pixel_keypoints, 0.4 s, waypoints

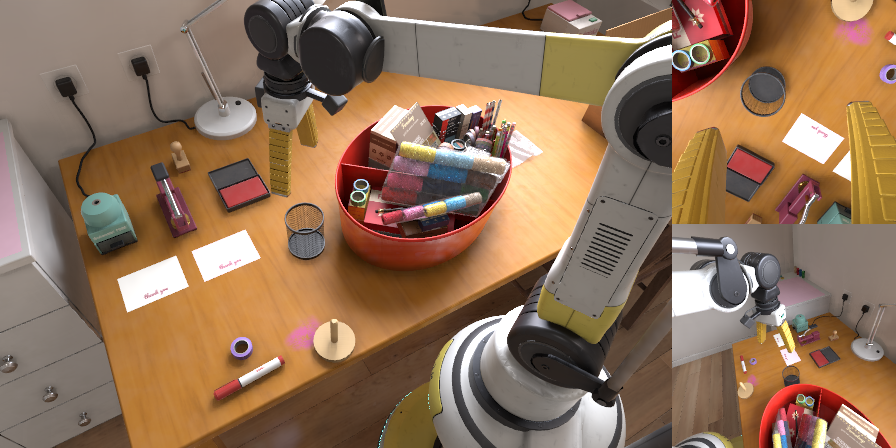R -68 -96 817, 0 62 79, -33 74 -58, 99. Camera 1617, 0 -62 -78

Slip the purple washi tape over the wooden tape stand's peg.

R423476534446518514417567547
